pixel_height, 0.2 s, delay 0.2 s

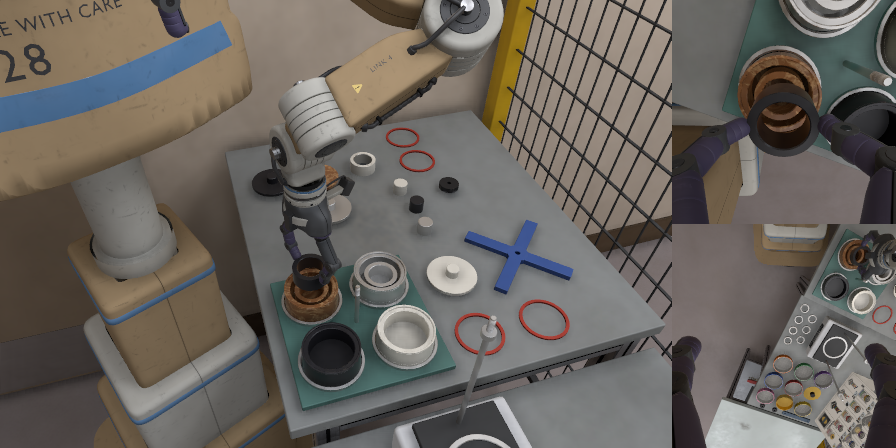R -179 155 342, 0 100 0, 78 0 63, 126, tips 0 -74 146, 0 74 147. L -46 623 560, 0 100 0, 67 0 -74, 52, tips 0 34 146, 0 -34 146. Base. Camera 740, -1 69 72, 100 1 0

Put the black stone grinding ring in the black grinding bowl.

R075044586500500500500 L316296119499507500485t500491498i500513497 B500500500
